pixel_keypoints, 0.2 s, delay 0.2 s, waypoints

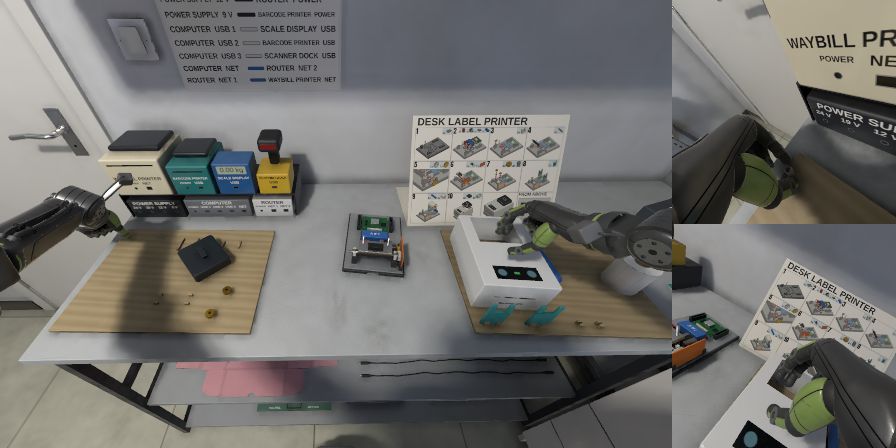R 352 32 559, -26 52 81, -8 -85 52, 29, tips 15 25 125, 23 69 125, 6 69 125, -10 40 66, -22 39 59. L -585 23 753, 6 57 82, 87 38 -33, 7, tips 15 -31 124, 15 -62 126, 6 -43 74, -10 -40 66, -21 -39 59. Base. Head 0 44. Camera 1381, 0 -72 -69

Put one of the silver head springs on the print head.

R726471500t500500500i500500500m500499500r500500499l500500500 L252471501289513502285509498t500497500i501505500m500500500r500500500l500500500 B500500501 E501500
